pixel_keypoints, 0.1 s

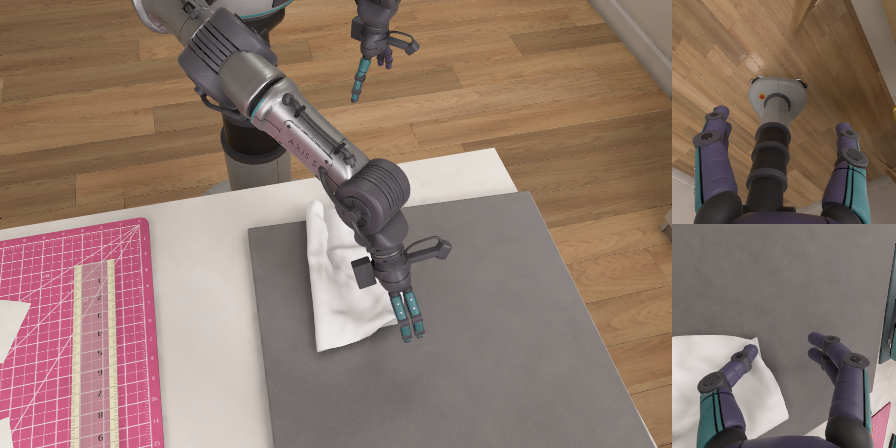R 82 113 673, 26 83 50, 19 46 -87, 40, tips 0 -27 96, 8 25 97, -8 25 97. L 56 -234 914, -3 58 82, -52 69 -51, 83, tips 0 50 96, 8 -49 97, -8 -49 97. Camera 1510, 3 -58 -82

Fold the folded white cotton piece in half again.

R546513498561615496575658502t500501500i500499500m500499500 L540185500
